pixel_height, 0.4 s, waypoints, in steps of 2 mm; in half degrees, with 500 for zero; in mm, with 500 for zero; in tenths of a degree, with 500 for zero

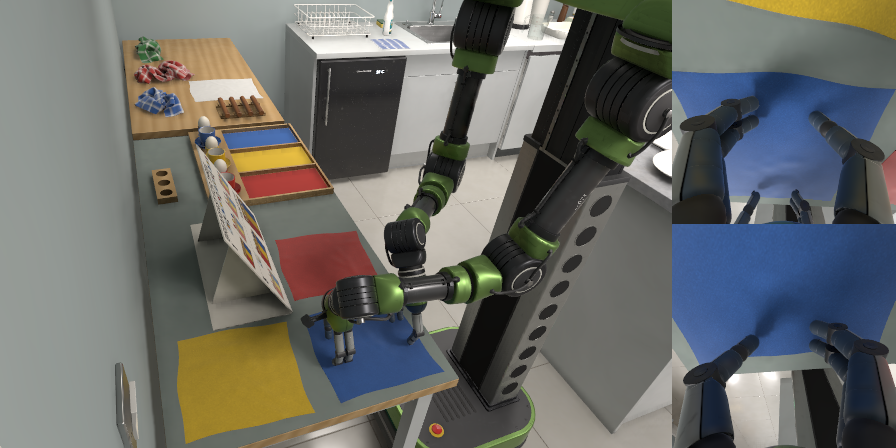R 231 861 764, 0 100 0, -36 0 93, 56, tips 0 -37 146, 12 36 147, -12 36 147. L 66 863 700, 0 100 0, -36 0 93, 55, tips 0 37 146, 12 -35 147, -12 -36 147. Base. Camera 1685, 5 60 80, 100 -8 0

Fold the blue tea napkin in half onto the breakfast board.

R402329408500500500501t500500500i500500500m500500500 L333347407500500500501t500500500i500500500m500500500 B500500500
